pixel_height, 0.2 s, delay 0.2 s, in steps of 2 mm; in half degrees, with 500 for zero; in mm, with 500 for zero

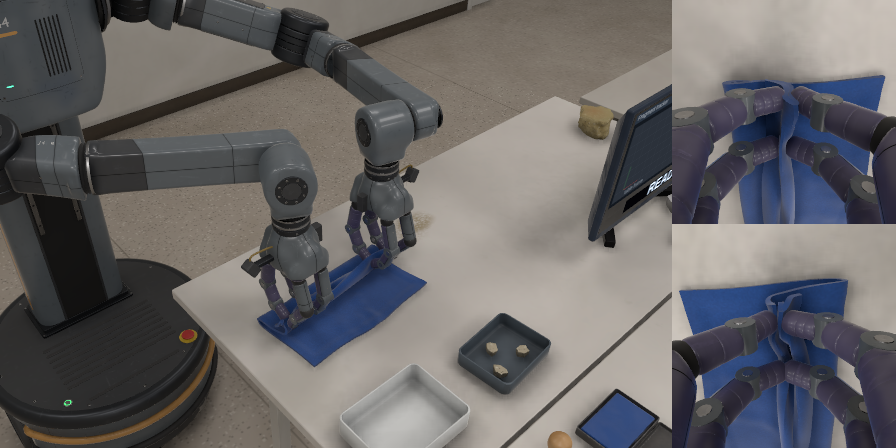R -61 804 800, 2 100 -2, -68 3 73, 2, tips 22 -13 174, 22 8 172, -22 6 172, -22 -6 172. L 86 803 946, 3 100 -3, 68 -4 -73, 0, tips 22 12 173, 22 -7 172, -22 -10 172, -22 10 172. Camera 1579, 0 61 79, 100 0 0

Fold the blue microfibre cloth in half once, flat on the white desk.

R298311387503500503514t500490502i500515503m500516504r500483504 L381256387504500503516t500511503i500484504m500487503r500513503
